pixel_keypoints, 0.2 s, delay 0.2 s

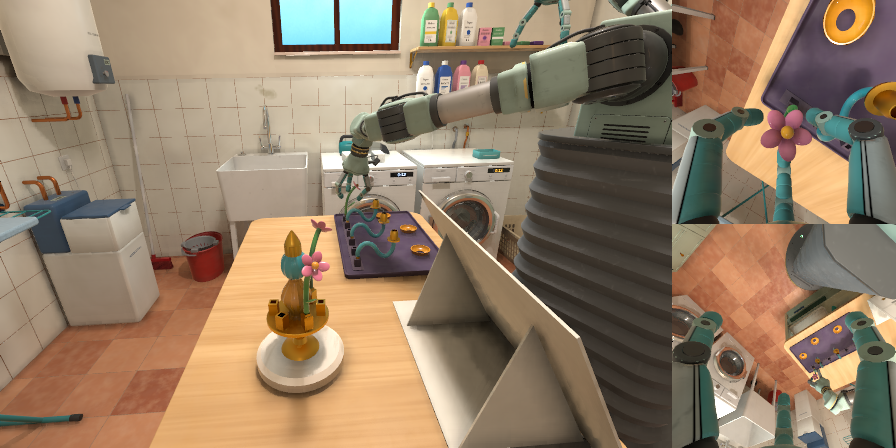R 586 -512 909, 2 93 38, -88 20 -43, 142, tips 0 -82 147, 71 41 147, -71 41 147. L 48 -107 1155, -18 82 54, 89 37 -27, 55, tips 0 37 146, 30 -17 146, -30 -17 146. Base. Camera 452, -2 -93 -38

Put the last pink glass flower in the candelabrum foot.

R718149500725227500690222500 L519412506517461510505455503t500483501i487507501m513508501 B500500500
